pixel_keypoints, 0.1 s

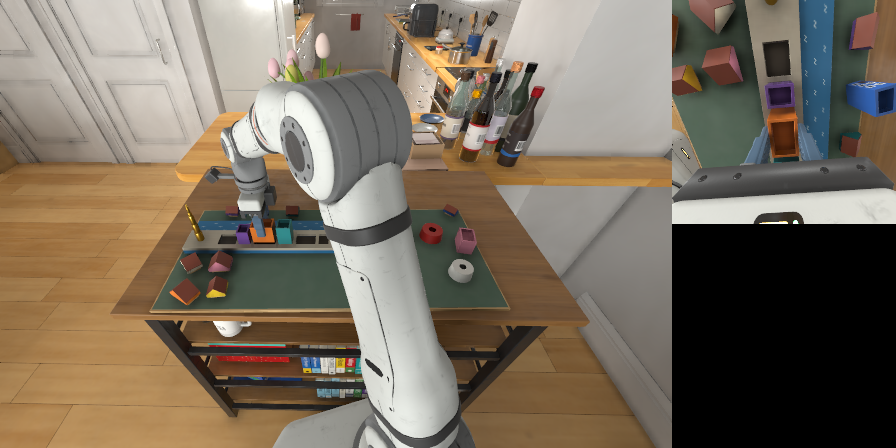R -184 6 711, 0 74 67, 0 -67 74, 35. Base. Head -15 42. Camera 553, 0 -74 -67

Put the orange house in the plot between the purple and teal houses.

R417445504425512509429494498 B500500500
